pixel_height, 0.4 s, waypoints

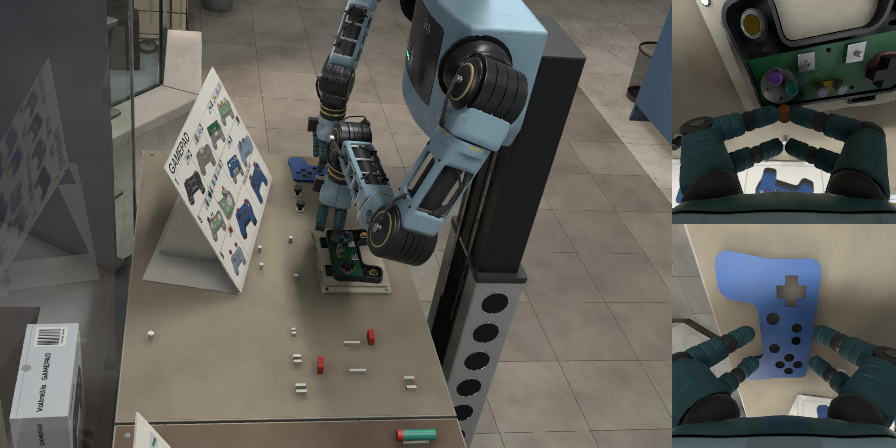R 103 1039 1682, 0 100 -1, 14 0 -99, 54, tips 19 -35 118, 19 35 118, -19 35 118, -19 -35 118. L 106 1025 1402, -10 99 0, -5 -1 -100, 7, tips 19 12 108, 19 -12 108, -19 -8 107, -19 9 107. Base. Camera 1069, 7 58 81, 99 -12 0

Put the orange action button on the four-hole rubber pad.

R324164029500500500501t500500500i500500500m500501500r500500500 L325231035501500500493t500498499i500504498m500500500r500500500
